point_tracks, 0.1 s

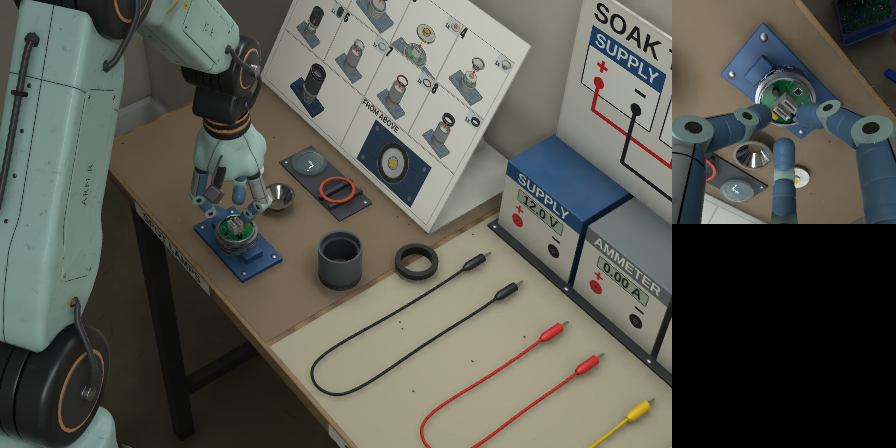R -135 -23 1506, 0 67 74, -78 -46 42, 23, tips 0 -19 146, 17 9 146, -17 10 146. Base. Camera 1169, 0 -68 -73
0: (228.0, 140.9, 1.417)
1: (246.3, 213.3, 1.497)
2: (222.4, 198.7, 1.515)
3: (0.000, -0.019, 0.146)
4: (0.017, 0.009, 0.146)
5: (-0.017, 0.010, 0.146)
base: (0.000, 0.000, 0.000)

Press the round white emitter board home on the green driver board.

0: (227.9, 137.3, 1.413)
1: (246.4, 210.2, 1.492)
2: (222.0, 195.3, 1.511)
4: (0.017, 0.010, 0.146)
